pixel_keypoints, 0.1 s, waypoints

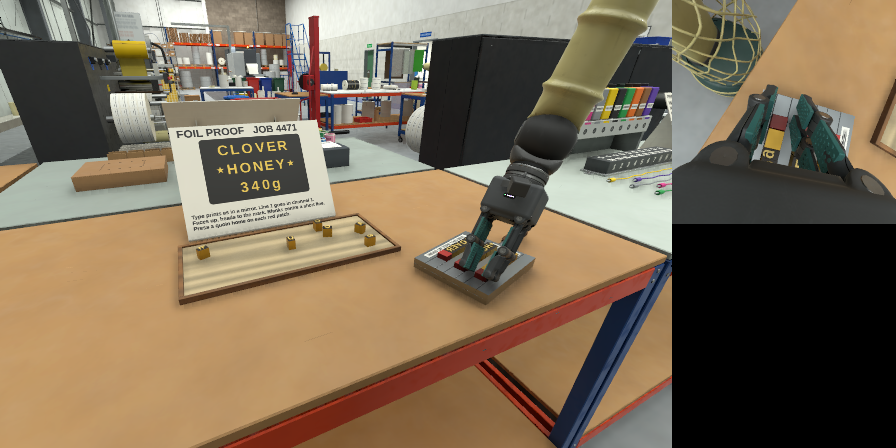R 248 68 542, -43 90 5, -64 -34 69, 28. Base. Camera 1210, 0 -90 -43

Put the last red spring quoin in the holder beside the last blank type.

R678454489659560490632542491 B500500500
